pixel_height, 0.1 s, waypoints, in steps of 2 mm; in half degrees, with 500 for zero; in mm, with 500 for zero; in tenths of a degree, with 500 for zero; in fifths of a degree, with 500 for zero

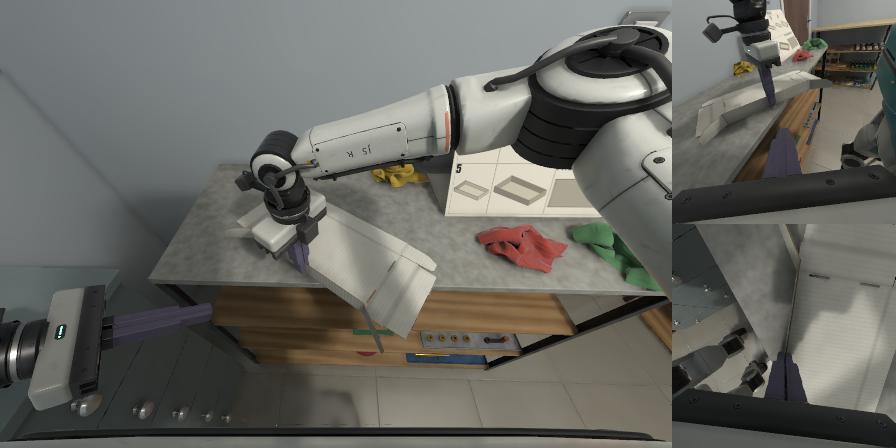R -74 431 263, 0 100 0, 60 0 80, 1. L -222 386 143, 76 50 42, 48 1 -87, 0. Base. Head 0 49. Camera 1353, 0 75 66, 100 0 0

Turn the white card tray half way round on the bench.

R298262461500518500499 L202312483500501501500 B500500500 E501500
